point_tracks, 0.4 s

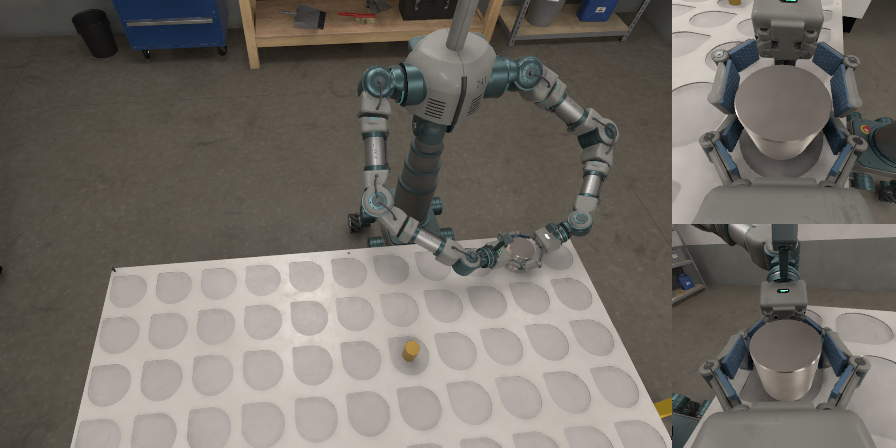R 588 76 1311, 93 -17 33, 33 77 -54, 95. L 573 102 1339, -86 48 16, -33 -78 54, 93. Base. Camera 1167, 1 -58 -82
0: (491.4, 254.7, 1.271)
1: (511.9, 232.9, 1.342)
2: (532.9, 262.4, 1.280)
10: (549.1, 237.1, 1.319)
11: (504.0, 240.7, 1.369)
12: (523.8, 269.6, 1.309)
base: (0.000, 0.000, 0.000)

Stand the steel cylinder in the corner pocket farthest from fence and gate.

0: (491.3, 254.6, 1.272)
1: (514.9, 237.1, 1.333)
2: (529.5, 257.6, 1.290)
10: (549.2, 237.0, 1.319)
11: (506.9, 244.7, 1.360)
12: (520.9, 265.1, 1.317)
